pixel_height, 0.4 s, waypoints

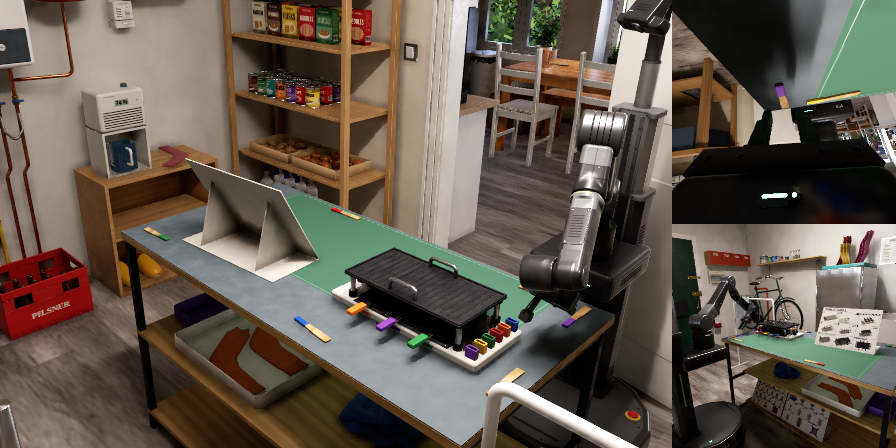R 561 805 1339, 51 69 52, -67 -6 74, 34. Base. Camera 875, 0 40 92, 100 -1 0

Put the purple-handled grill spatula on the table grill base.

R568308051503495488500 B500500500
